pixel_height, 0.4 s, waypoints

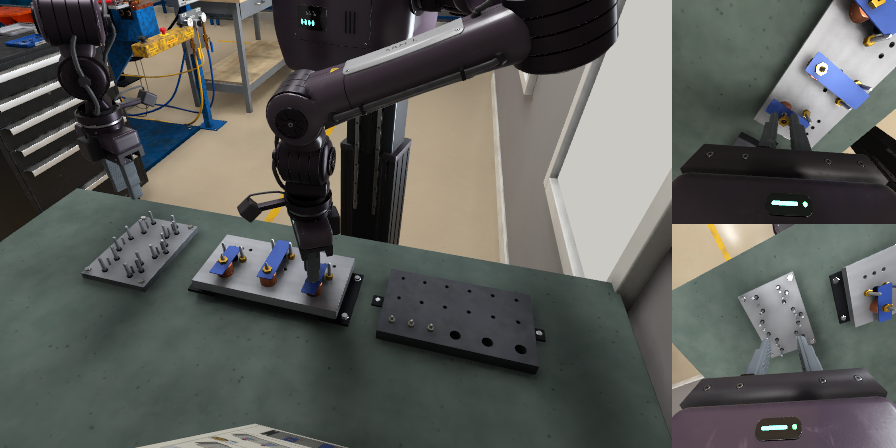R -386 410 637, 0 100 0, 84 0 -55, 38. L -41 478 492, 0 100 0, -25 0 97, 16. Base. Camera 571, 0 61 79, 100 0 0

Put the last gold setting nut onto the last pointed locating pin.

R126187160 L311271086500500500495 B500500500
